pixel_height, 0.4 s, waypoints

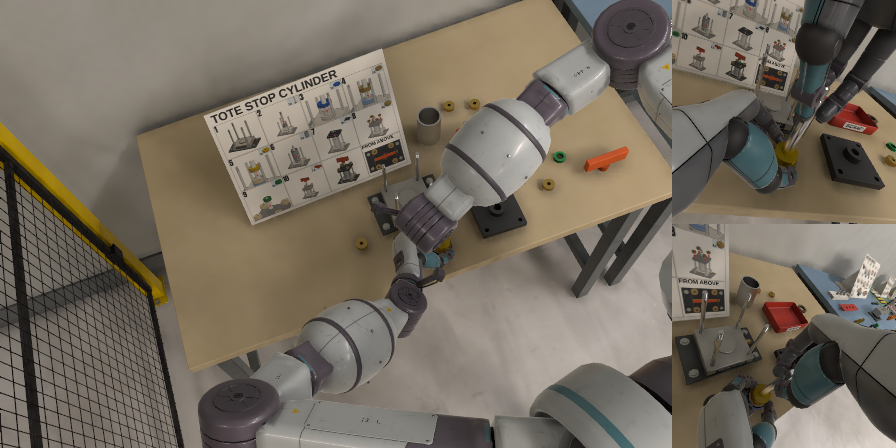R 77 1212 604, 0 100 0, 53 0 84, 3, tips 21 44 153, 34 68 155, 9 68 154. L 71 1314 603, 64 64 42, 54 0 -84, 21, tips 21 -28 153, 22 -85 155, 9 -56 79. Base. Camera 1350, -11 89 45, 99 12 0

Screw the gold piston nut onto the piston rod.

R442221139500436500497t502518494i498491497m500493497 L438242036500500500485t502476494i503523493m500500501 B500500500
